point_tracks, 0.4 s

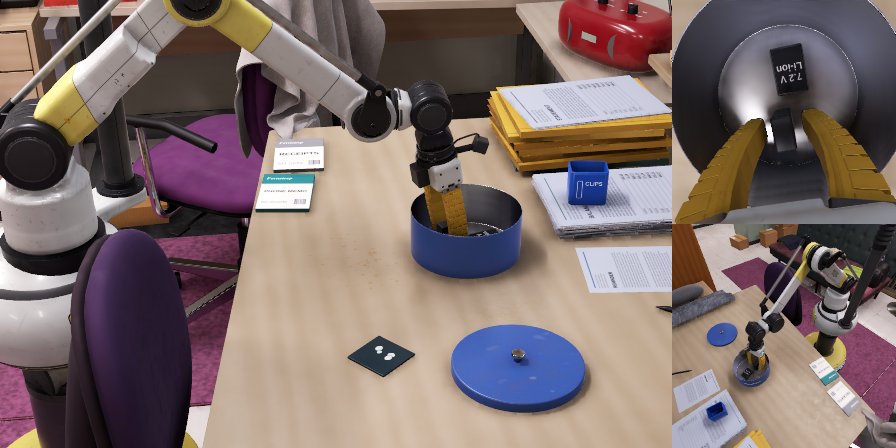R 204 20 1934, 19 82 53, 36 45 -82, 45. Camera 1007, -3 -87 -49
0: (439.6, 177.5, 1.870)
1: (441.2, 226.2, 1.961)
2: (457.5, 242.7, 1.907)

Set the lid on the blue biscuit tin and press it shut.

0: (443.1, 143.2, 1.820)
1: (444.8, 194.9, 1.910)
2: (460.1, 211.3, 1.857)
